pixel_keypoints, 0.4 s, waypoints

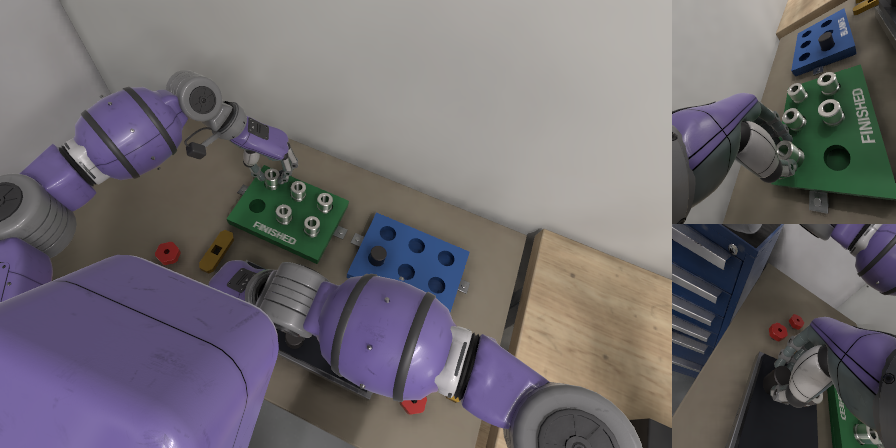R -154 137 650, -7 48 87, -82 -52 22, 23, tips 14 26 124, 24 64 126, 6 64 126, -10 43 56. L -129 -96 799, -6 48 87, -100 3 -9, 23, tips 15 -29 124, 23 -66 125, 6 -66 125, -10 -43 56. Camera 709, 7 -48 -87

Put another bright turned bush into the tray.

R392585499411631502397617497t503515497i499492497m500493497r500500500 L428369505428429505441428504t501490497i499506499m500505498r500500500
